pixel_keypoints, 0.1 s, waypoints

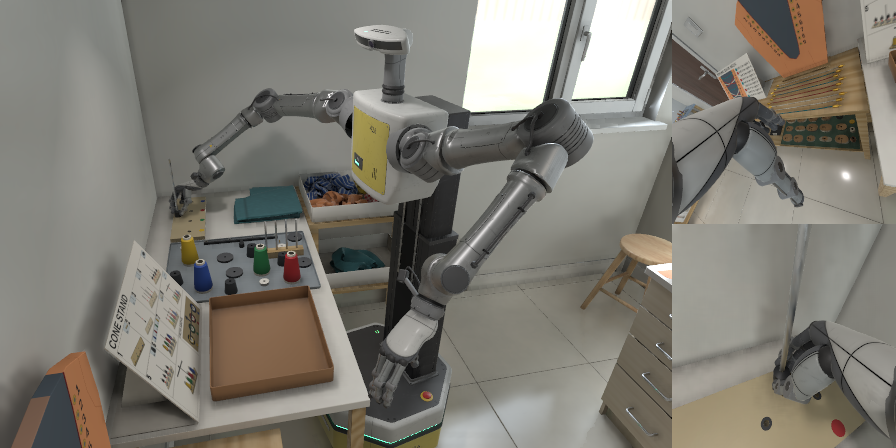R -637 -51 1923, -25 97 7, -86 -26 43, 19, tips 16 34 133, 26 69 135, 6 70 135, -11 44 66. L 119 307 959, -2 87 49, 67 -35 65, 104, tips 9 10 133, 25 -112 135, 6 -113 135, -11 -113 131. Base. Camera 948, 2 -87 -49

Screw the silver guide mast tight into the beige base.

R350438498344482501340479499t501514496i498491497m500491497r500501497 L562659500575702499539753500 B500500500
